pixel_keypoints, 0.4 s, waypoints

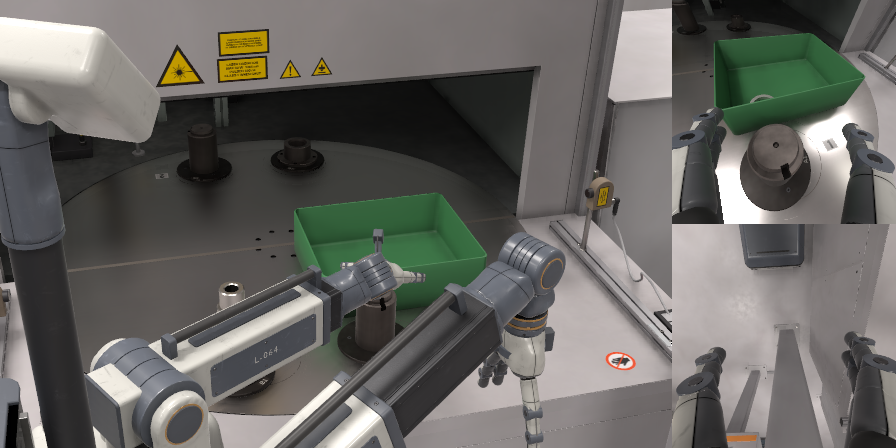R 247 262 1273, -1 87 50, -25 -48 84, 126, tips 0 -75 146, 12 74 147, -12 74 147. L 88 98 1732, 11 4 99, 99 6 -11, 126, tips 0 75 145, 12 -74 147, -12 -74 147. Camera 1113, 1 -87 -50

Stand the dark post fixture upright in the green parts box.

R682673500695828501653727500 L538591503577588505502585500t500500500i500500500m500500500
